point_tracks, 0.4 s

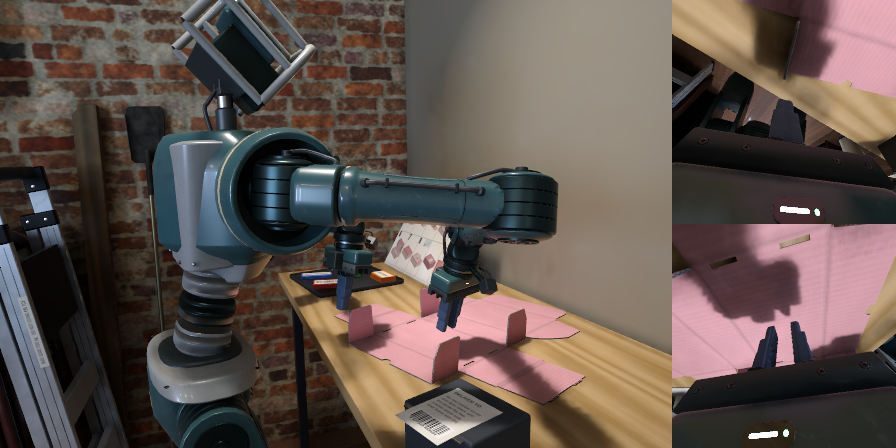R 232 208 943, -11 93 34, -80 12 -59, 20. L 15 171 963, -10 99 4, 60 9 -79, 0. Base. Camera 404, -4 -99 -14
0: (457.6, 271.0, 0.901)
1: (451.9, 319.8, 0.955)
2: (439.4, 324.6, 0.931)
10: (347.5, 247.4, 0.958)
11: (344.7, 304.1, 0.955)
12: (339.0, 301.9, 0.971)
base: (0.000, 0.000, 0.000)

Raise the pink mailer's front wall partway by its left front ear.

0: (458.1, 284.5, 0.906)
1: (459.9, 329.2, 0.974)
2: (431.6, 340.8, 0.920)
10: (343.3, 264.0, 0.956)
11: (345.7, 320.0, 0.961)
12: (339.9, 317.5, 0.977)
